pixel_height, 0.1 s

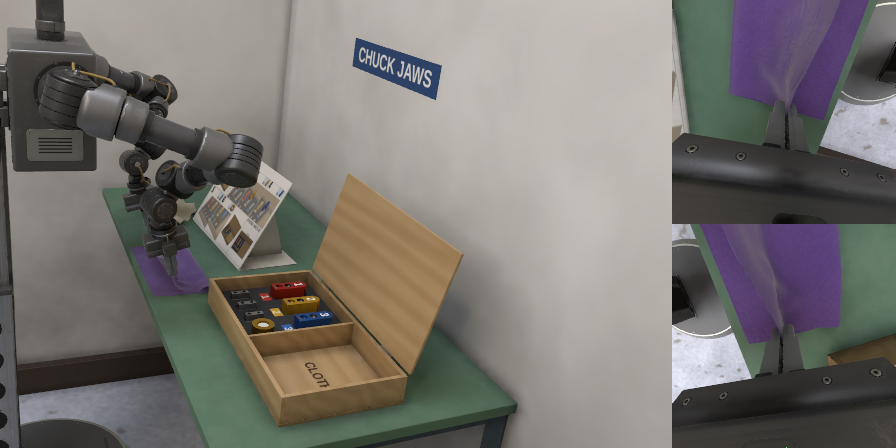R -344 817 1674, 14 96 23, 88 -23 41, 2. L -467 815 1939, 27 96 -4, -88 23 -41, 2. Base. Camera 880, 4 35 93, 99 -12 0

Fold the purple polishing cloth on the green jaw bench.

R167276046501500498498 L146233049500500498499 B500500500
